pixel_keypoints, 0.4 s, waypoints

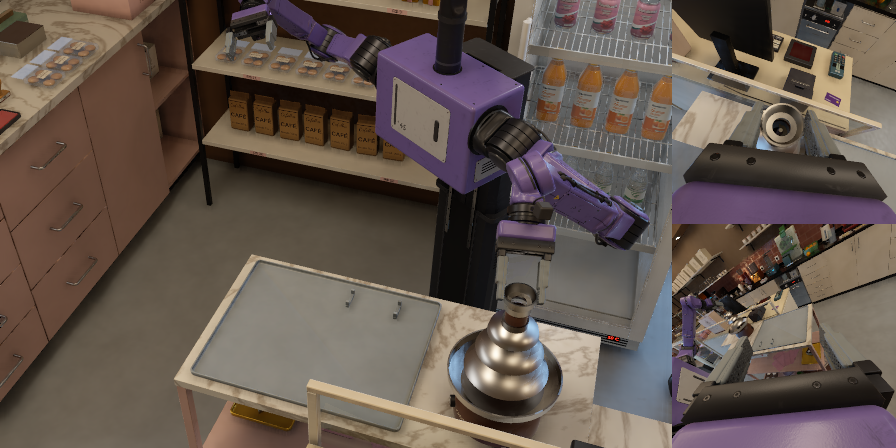R -207 -423 1941, 0 80 -59, -94 20 27, 94. L 314 121 1372, -12 98 -18, -99 -10 12, 57. Camera 1319, 0 -76 -65

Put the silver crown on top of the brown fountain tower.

R417189500435228500392246500 L687506504662605503701611504
